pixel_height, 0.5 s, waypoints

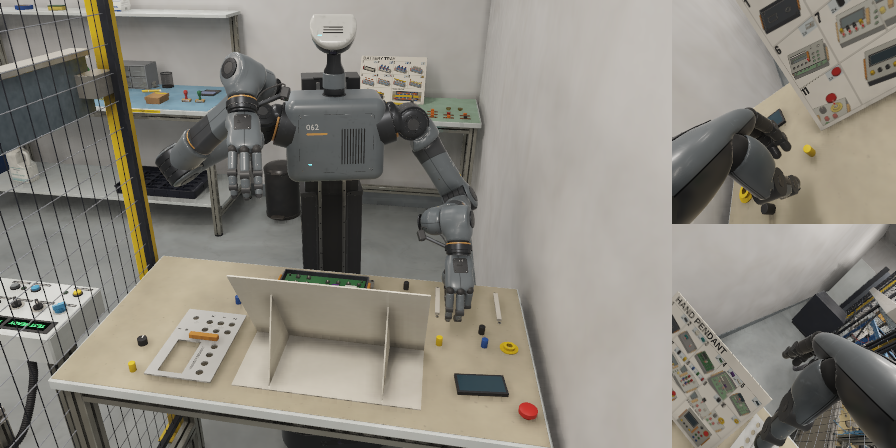R -168 415 1010, 0 100 0, 8 0 -100, 96, tips 17 -13 122, 29 106 123, 6 107 125, -18 107 121. L 278 783 1071, -1 100 1, 2 -1 100, 35, tips 17 -21 124, 26 -73 125, 6 -72 124, -13 -41 67. Camera 863, 0 45 89, 100 0 0

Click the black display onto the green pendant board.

R253180448500500500500 L473339065499491499514t500506500i500494500m500494500r500500500
